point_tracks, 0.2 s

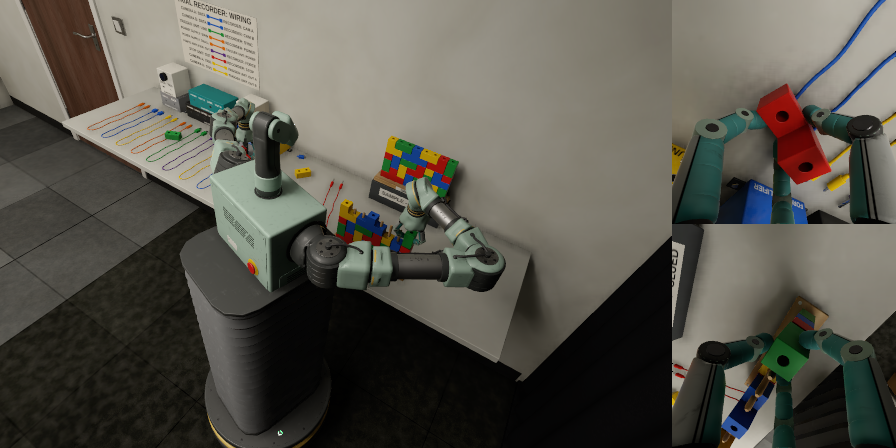R 254 36 1281, 5 52 85, -53 74 -42, 33, tips 0 -21 146, 23 13 146, -22 13 146. L -428 -324 1796, -14 74 66, -77 34 -54, 36, tips 0 30 146, 19 -15 145, -19 -15 145. Base. Camera 1069, 10 -72 -69
0: (414.5, 214.3, 1.179)
1: (413.5, 227.8, 1.292)
2: (406.7, 239.4, 1.270)
3: (0.000, -0.021, 0.146)
4: (0.023, 0.013, 0.146)
5: (-0.022, 0.013, 0.146)
10: (244.4, 132.1, 1.717)
11: (239.5, 156.2, 1.781)
12: (250.1, 153.3, 1.812)
13: (0.000, 0.030, 0.146)
14: (0.019, -0.015, 0.145)
15: (-0.019, -0.015, 0.145)
base: (0.000, 0.000, 0.000)

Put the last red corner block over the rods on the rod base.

0: (414.5, 214.2, 1.179)
1: (412.6, 229.2, 1.289)
2: (407.6, 237.7, 1.272)
3: (0.000, -0.020, 0.146)
4: (0.022, 0.013, 0.146)
5: (-0.021, 0.013, 0.146)
10: (244.3, 130.8, 1.712)
11: (240.8, 154.6, 1.780)
12: (248.7, 152.5, 1.803)
13: (0.000, 0.016, 0.142)
14: (0.016, -0.005, 0.142)
15: (-0.016, -0.005, 0.142)
